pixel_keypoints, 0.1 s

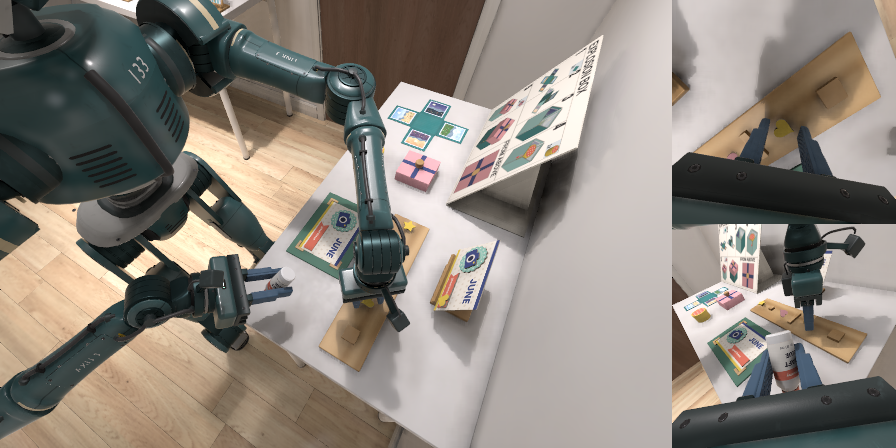R -98 107 563, 86 -4 51, 34 79 -51, 29. L 65 153 619, 2 54 84, -99 15 -8, 38. Base. Camera 634, -2 -54 -84

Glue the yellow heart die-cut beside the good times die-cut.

R377600500443570497448601502 L535577503 B500500500
